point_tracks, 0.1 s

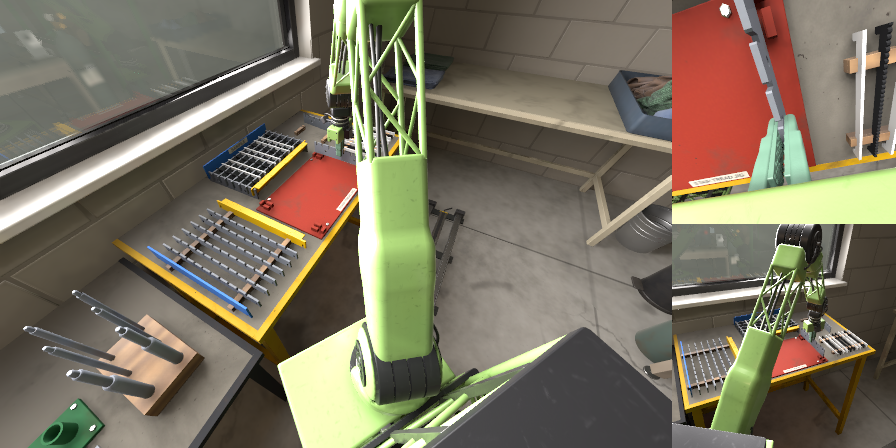R 16 -276 1000, 0 65 76, 48 -67 57, 5. Base. Camera 627, 0 -65 -76
0: (339.2, 127.0, 0.908)
1: (337.5, 156.6, 0.993)
2: (340.4, 153.5, 1.007)
base: (0.000, 0.000, 0.000)

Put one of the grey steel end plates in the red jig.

0: (339.2, 129.9, 0.918)
1: (337.7, 158.7, 1.004)
2: (340.1, 156.1, 1.015)
